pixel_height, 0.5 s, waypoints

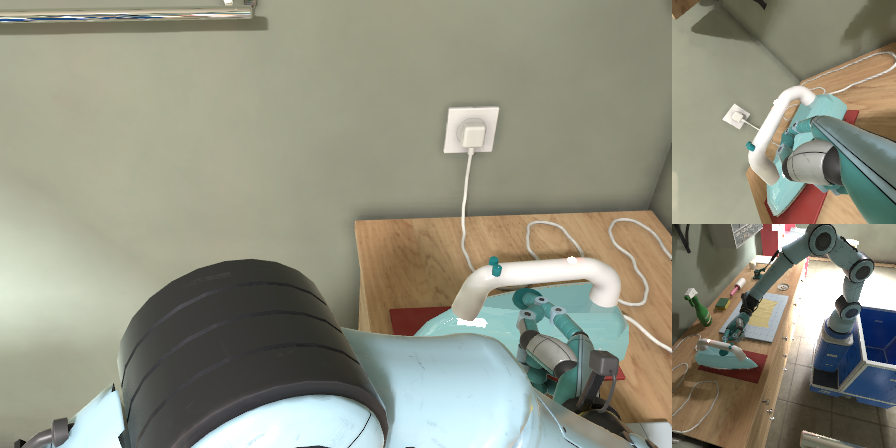R 205 583 568, -67 18 72, 74 21 63, 0, tips 39 93 112, 34 129 145, 6 48 76, -12 45 70, -26 44 65. Camera 680, 0 60 80, 100 0 0

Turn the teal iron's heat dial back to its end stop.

R492327095499500501500t501499500i498502500m500500500r500500500l500500500
